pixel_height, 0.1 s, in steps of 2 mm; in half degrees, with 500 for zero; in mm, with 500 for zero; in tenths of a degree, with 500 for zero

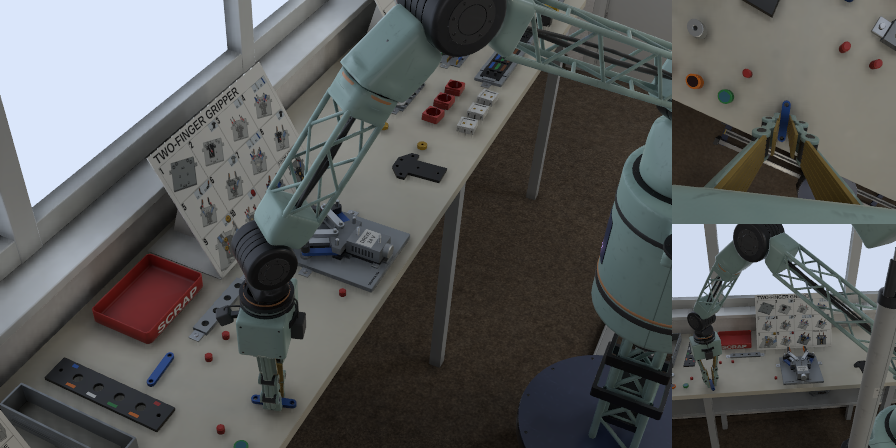R -108 1280 1033, 0 100 0, 15 0 99, 15. Base. Camera 2105, 0 65 76, 100 0 0

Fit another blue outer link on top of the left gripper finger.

R273392414500500500485 B500500500
